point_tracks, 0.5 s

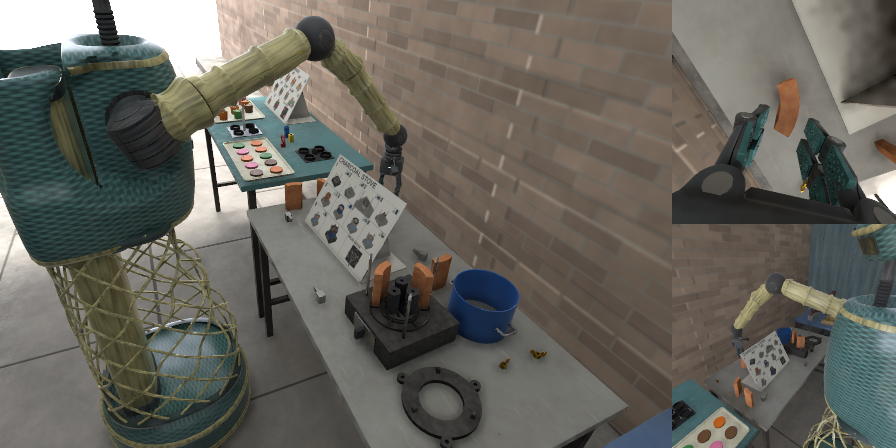R 205 -123 1613, -4 84 54, -96 -19 23, 48. Base. Camera 892, 3 -84 -54
0: (390.9, 163.0, 1.549)
1: (396.2, 192.8, 1.605)
2: (379.0, 189.9, 1.621)
base: (0.000, 0.000, 0.000)

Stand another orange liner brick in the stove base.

0: (390.2, 167.9, 1.560)
1: (395.6, 197.3, 1.617)
2: (378.5, 194.4, 1.633)
